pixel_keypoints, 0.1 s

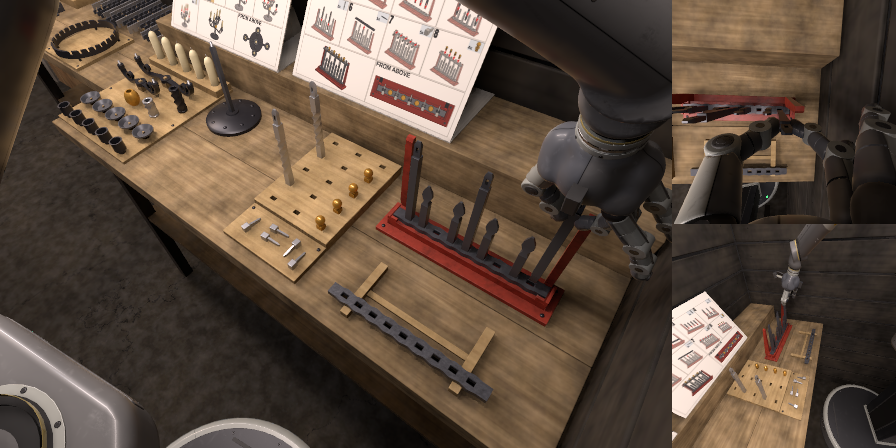R 312 -12 546, 29 41 86, 76 44 -47, 7, tips 0 -16 175, 30 108 170, 0 15 177, -30 95 176. Base. Camera 668, -6 -61 -79

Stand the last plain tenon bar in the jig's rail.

R755414502725481499741491505t500522489i500500500m500465481r500501500 B500500500
